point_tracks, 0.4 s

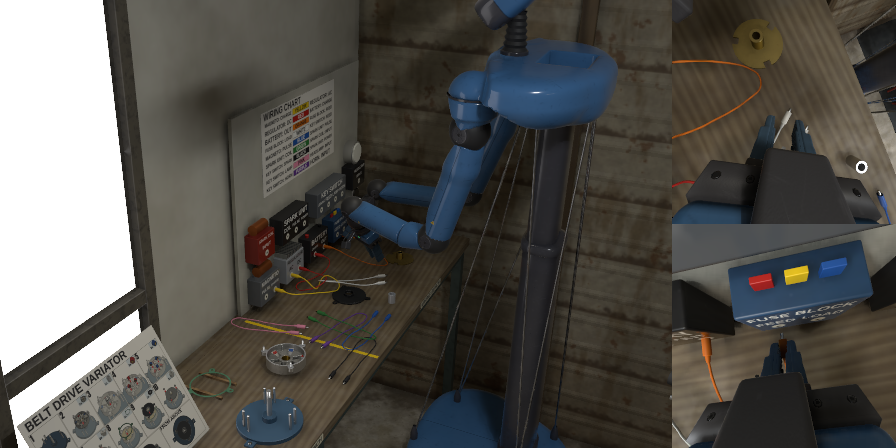R 44 35 2837, -46 70 55, 43 -37 83, 10. L 138 106 2615, 39 71 59, 53 35 -77, 26. Base. Camera 1256, 1 -91 -41
0: (362.4, 209.4, 2.771)
1: (345.2, 234.0, 2.824)
2: (348.6, 230.9, 2.849)
10: (362.8, 229.1, 2.545)
11: (379.5, 256.7, 2.598)
12: (371.7, 251.5, 2.633)
base: (0.000, 0.000, 0.000)

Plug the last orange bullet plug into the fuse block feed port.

0: (360.6, 209.8, 2.771)
1: (344.0, 233.9, 2.828)
2: (346.3, 231.8, 2.845)
10: (363.1, 231.6, 2.553)
11: (379.9, 260.3, 2.598)
12: (373.6, 254.7, 2.637)
